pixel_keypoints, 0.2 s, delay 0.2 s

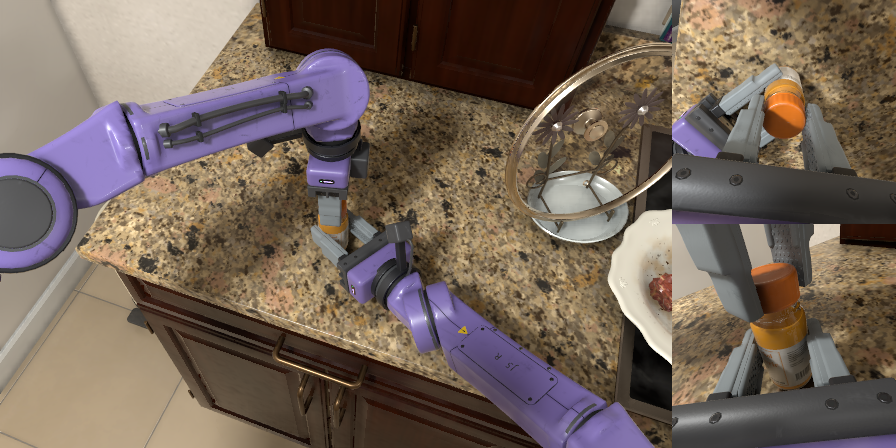R -4 5 857, -60 -54 59, 79 -51 35, 42. L -4 -28 810, 1 58 82, 12 -81 57, 38. Camera 748, -1 -57 -82

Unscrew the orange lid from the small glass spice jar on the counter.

R550576500483517502510490498 L496379499490463483502472516
